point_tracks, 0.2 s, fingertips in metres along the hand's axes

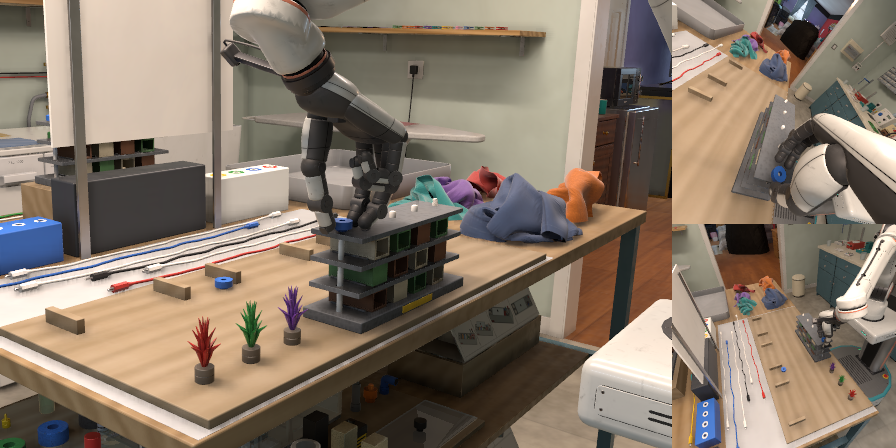R 11 -11 1021, -4 98 22, 78 -11 61, 34, tips 21 39 176, 34 94 178, 9 94 177, -14 57 93, -30 56 85. Base. Camera 1233, 3 -97 -23
0: (347.0, 123.6, 0.995)
1: (327.3, 216.9, 1.005)
2: (358.9, 212.8, 1.038)
3 thumb: (0.021, 0.039, 0.176)
4 index: (0.034, 0.094, 0.178)
5 middle: (0.009, 0.094, 0.177)
6 ring: (-0.014, 0.057, 0.093)
7 little: (-0.030, 0.056, 0.085)
base: (0.000, 0.000, 0.000)

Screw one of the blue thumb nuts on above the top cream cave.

0: (346.2, 122.8, 0.994)
1: (334.1, 217.7, 0.998)
2: (351.6, 210.3, 1.045)
5 middle: (0.009, 0.094, 0.178)
7 little: (-0.031, 0.056, 0.084)
